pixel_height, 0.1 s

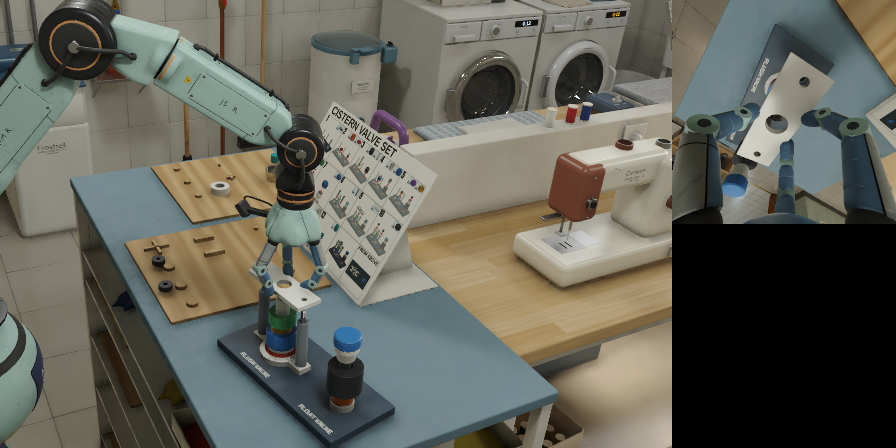R -32 736 1133, -3 100 -2, 77 4 64, 47, tips 0 -39 147, 23 17 144, -22 17 144. Base. Camera 902, 3 48 88, 100 -6 0

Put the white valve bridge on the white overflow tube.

R288281166500500500485t500516496i493492497m507492497 B500500500
